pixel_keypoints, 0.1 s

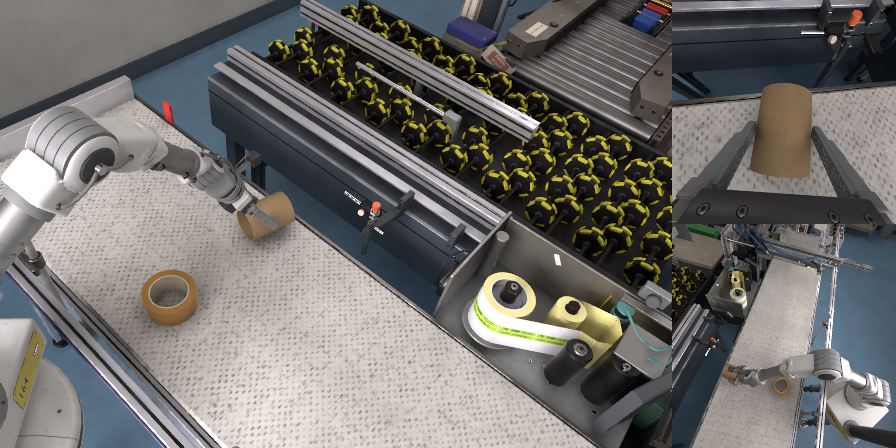R -169 -29 1250, 36 31 88, 60 64 -47, 78. Camera 1017, 10 -64 -76

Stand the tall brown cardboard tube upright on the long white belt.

R398457480419469480436509478
